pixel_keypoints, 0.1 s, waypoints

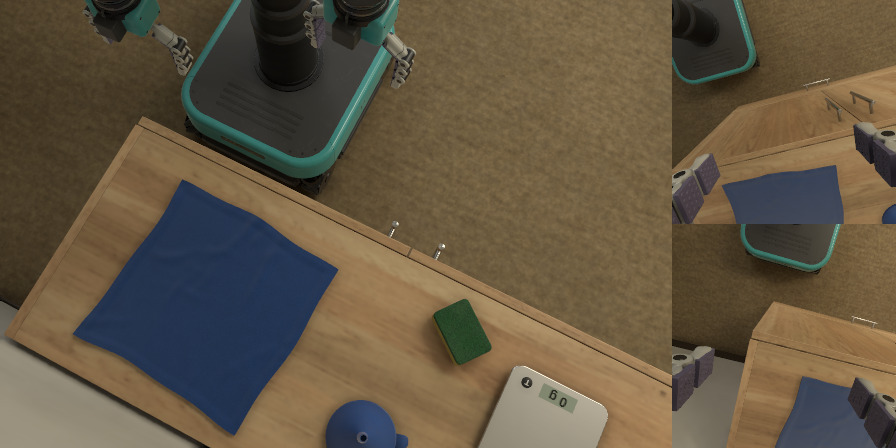R -288 -262 1102, 0 26 97, 91 40 -11, 116. L 31 -232 1024, 0 26 96, 87 47 -13, 116. Camera 1219, 0 -26 -96

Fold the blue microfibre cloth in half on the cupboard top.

R294200505277244503354280506 L520225510554323508482252510
